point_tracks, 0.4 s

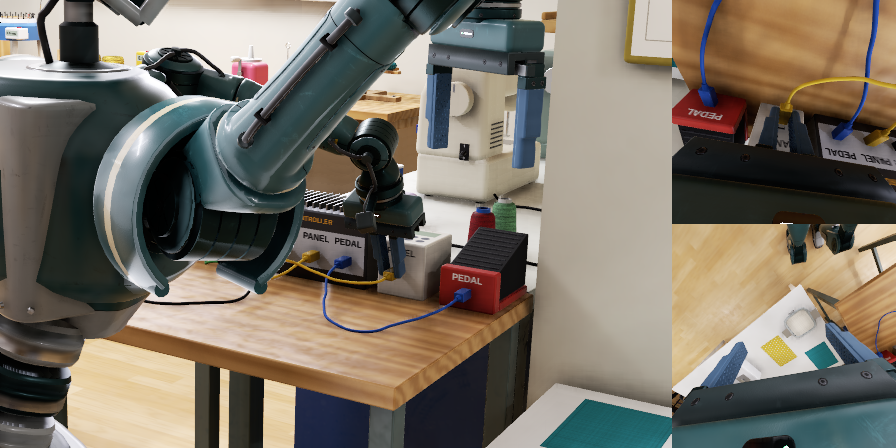R 138 -76 1078, -3 97 23, -58 -21 79, 110. L 83 65 1680, 15 84 52, -86 -14 48, 15. Base. Camera 501, 3 -97 -23
0: (485.9, 17.6, 1.050)
1: (526.4, 154.8, 1.026)
2: (434.0, 134.6, 1.129)
10: (380.5, 197.7, 1.618)
11: (380.3, 264.3, 1.689)
12: (401.0, 268.1, 1.672)
base: (0.000, 0.000, 0.000)

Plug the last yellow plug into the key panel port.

0: (486.0, 17.6, 1.050)
1: (526.6, 154.8, 1.026)
2: (434.1, 134.6, 1.129)
10: (383.8, 196.8, 1.625)
11: (387.8, 264.0, 1.692)
12: (399.6, 266.1, 1.682)
